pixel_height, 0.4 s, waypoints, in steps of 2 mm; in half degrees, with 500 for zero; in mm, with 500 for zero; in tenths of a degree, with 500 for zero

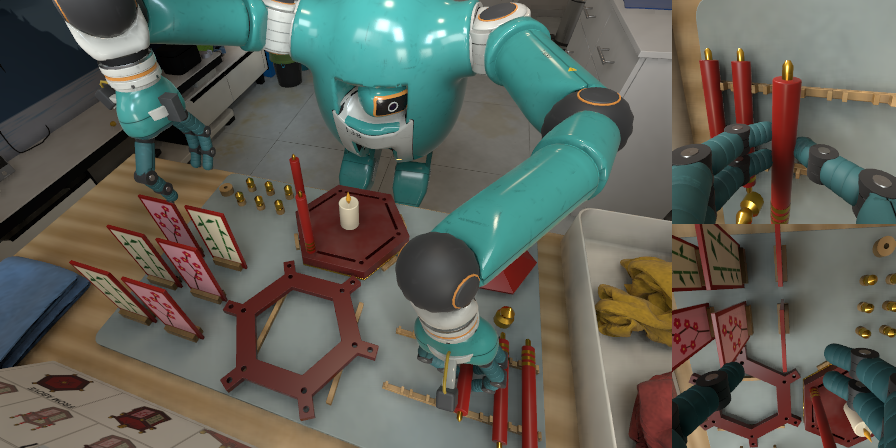R -249 320 401, 0 100 0, 33 0 95, 60, tips 0 -39 145, 12 38 147, -12 38 147. L 142 488 161, 29 95 -6, -89 30 34, 11, tips 0 14 145, 12 -14 146, -12 -14 146. Base. Camera 1340, -5 74 67, 100 7 0

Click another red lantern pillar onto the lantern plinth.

R185175510500500500501t500500500i500500500m500500500 L447310458477527536489t500475487i500520491m500520491
